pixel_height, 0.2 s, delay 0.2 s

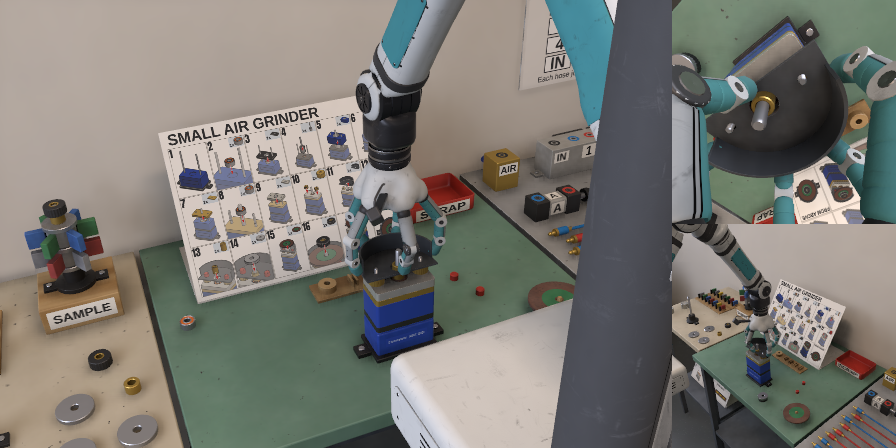R 51 615 910, 0 100 0, -35 0 94, 70, tips 0 -46 146, 61 -19 147, 24 33 147, -24 33 147, -61 -19 147. Base. Camera 775, -3 53 85, 100 5 0

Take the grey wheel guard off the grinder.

R389247163500500500497t500501500i486503500m500499500r501498499l513503499 B500500500
